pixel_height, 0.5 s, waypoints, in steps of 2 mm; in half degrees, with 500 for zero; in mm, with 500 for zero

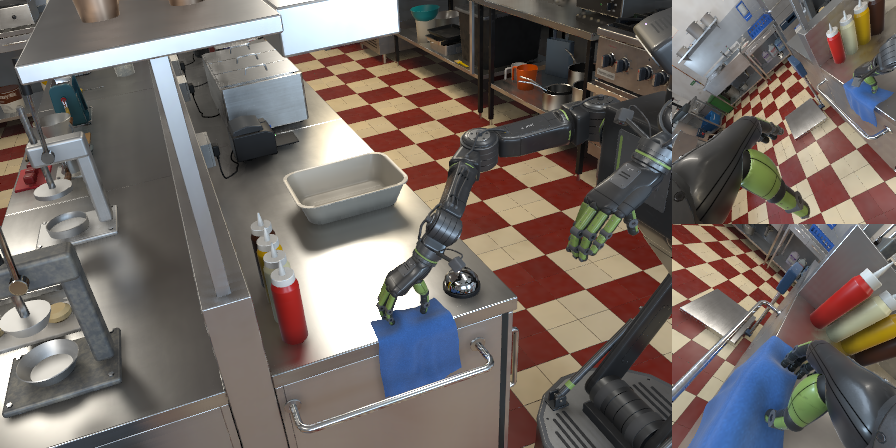R 52 920 1080, -1 100 0, -96 -1 -30, 65, tips 15 7 124, 21 86 125, 4 87 125, -12 81 122, -28 83 109. L 380 606 858, 0 100 0, 95 0 31, 96, tips 15 12 123, 21 -106 124, 4 -106 125, -13 -107 122, -28 -104 102. Camera 1836, -6 52 85, 99 12 0

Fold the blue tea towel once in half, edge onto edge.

R397300457500500500497t501502500i500499500m500499500r500500500l500500500 L602237615500500500500
